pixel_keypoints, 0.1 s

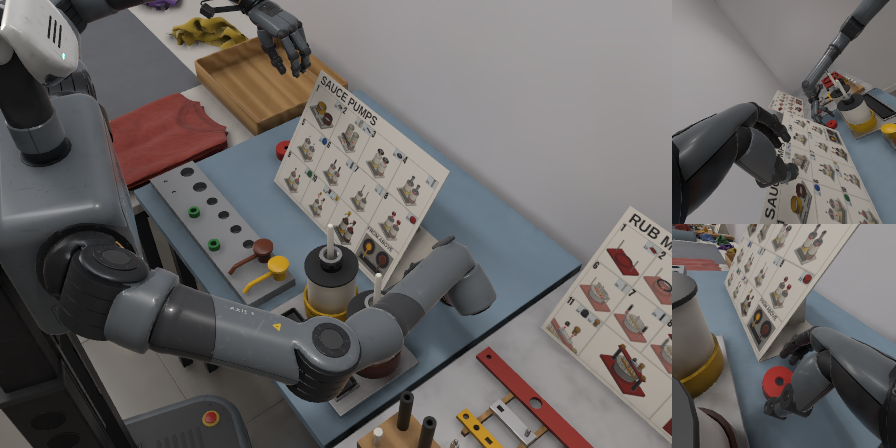R 148 145 1306, -44 58 69, 18 -70 69, 67, tips 17 5 124, 27 88 125, 6 88 125, -13 40 67. L -95 -321 1331, 29 80 52, -71 -19 68, 34, tips 16 -21 124, 26 -72 125, 6 -72 125, -13 -40 66. Base. Camera 1967, 0 -68 -74

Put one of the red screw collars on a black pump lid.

R604561506570632507574586504t500500500i500500500m500499500r500500500 L433181500t500501500i500499500m500500500r500500500 B500500500
